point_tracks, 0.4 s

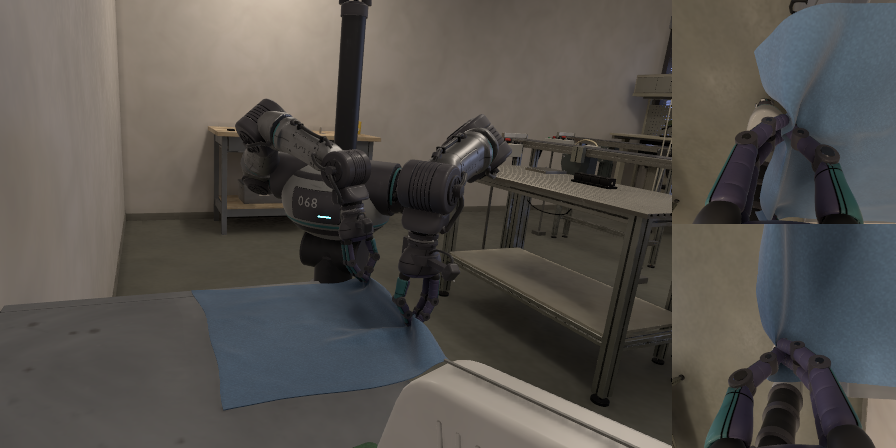R 44 82 777, 17 98 7, -93 18 -32, 0, tips 0 -4 97, 8 0 98, -8 2 98. L 101 121 627, -7 97 24, -94 1 -35, 0, tips 0 6 98, 8 -1 98, -8 -2 99. Camera 1193, 6 -97 -24
0: (350.4, 200.3, 0.769)
1: (368.1, 272.3, 0.780)
2: (356.8, 275.0, 0.774)
3: (0.000, -0.004, 0.097)
4: (0.008, 0.000, 0.098)
5: (-0.008, 0.002, 0.098)
10: (423.3, 226.6, 0.599)
11: (405.7, 316.3, 0.623)
12: (419.2, 315.0, 0.630)
13: (0.000, 0.006, 0.098)
14: (0.008, -0.001, 0.098)
15: (-0.008, -0.002, 0.099)

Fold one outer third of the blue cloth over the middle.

0: (327.8, 178.5, 0.747)
1: (351.8, 251.2, 0.761)
2: (340.1, 254.6, 0.755)
3: (0.000, 0.012, 0.088)
4: (0.008, -0.013, 0.090)
5: (-0.008, -0.013, 0.090)
10: (399.2, 201.3, 0.578)
11: (388.1, 294.9, 0.606)
12: (402.2, 292.7, 0.613)
13: (0.000, -0.014, 0.087)
14: (0.008, 0.012, 0.090)
15: (-0.008, 0.014, 0.090)
